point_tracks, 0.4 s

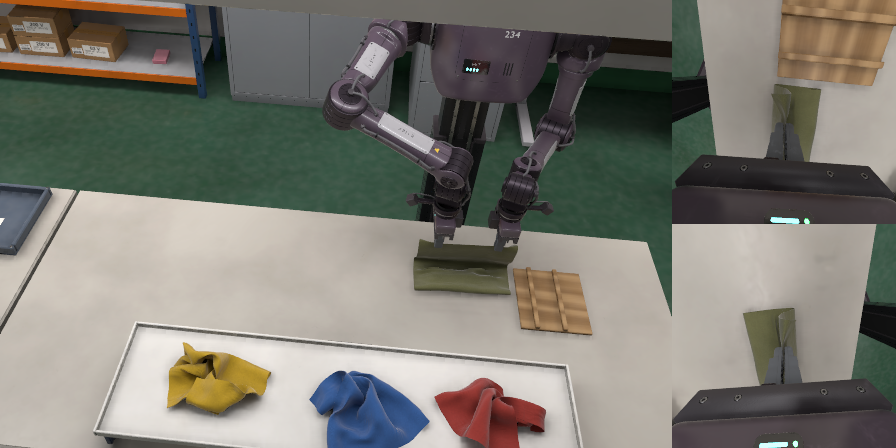R 269 47 1651, -2 66 75, 8 -75 66, 2. L 426 56 1646, -4 67 74, -8 74 -67, 2. Base. Camera 2130, 3 -69 -72
0: (444.7, 209.8, 1.561)
1: (437.7, 244.1, 1.643)
2: (437.5, 237.5, 1.658)
10: (508.9, 213.2, 1.556)
11: (498.2, 247.6, 1.638)
12: (497.4, 241.0, 1.653)
base: (0.000, 0.000, 0.000)

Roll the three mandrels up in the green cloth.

0: (445.4, 223.4, 1.534)
1: (437.9, 256.4, 1.619)
2: (437.7, 249.0, 1.634)
10: (510.4, 227.0, 1.530)
11: (499.5, 260.3, 1.614)
12: (498.7, 252.6, 1.630)
